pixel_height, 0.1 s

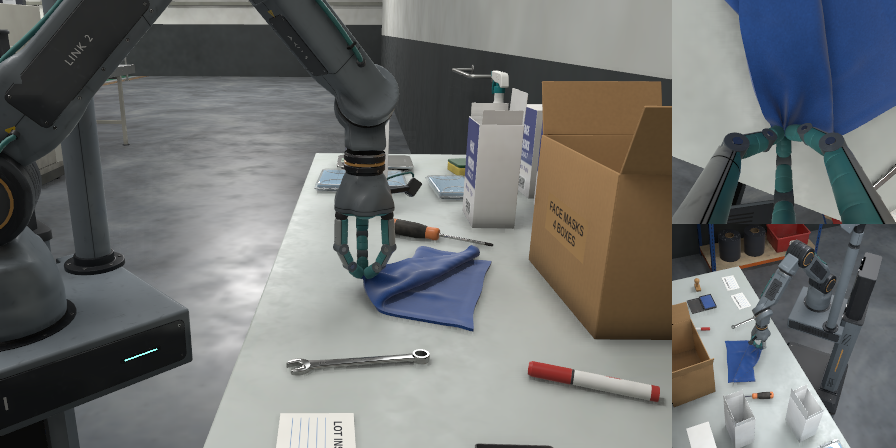R 42 341 855, 0 100 0, 0 0 -100, 1, tips 0 -8 146, 9 5 146, -6 3 147. Camera 380, 0 30 95, 100 0 0

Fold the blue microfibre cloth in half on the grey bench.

R371249074500500500522t500521487i473484479m528484477
